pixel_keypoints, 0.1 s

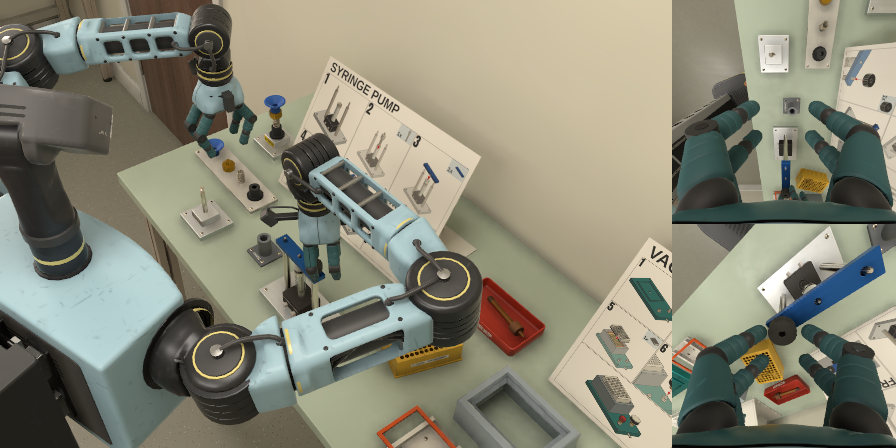R -18 65 1219, 8 71 70, -1 -70 71, 34, tips 18 -25 131, 19 26 131, -19 25 131, -19 -25 131. L -207 -155 1322, -3 70 71, 82 -40 42, 49, tips 19 33 131, 19 -33 131, -19 -33 131, -19 33 131. Base. Camera 1069, 0 -71 -70

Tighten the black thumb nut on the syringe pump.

R481477502493566507481537501t500500500i500500500m500500500r500500500 L380290500404361501369383499t500501500i500500500m500499500r500501500 B500500500
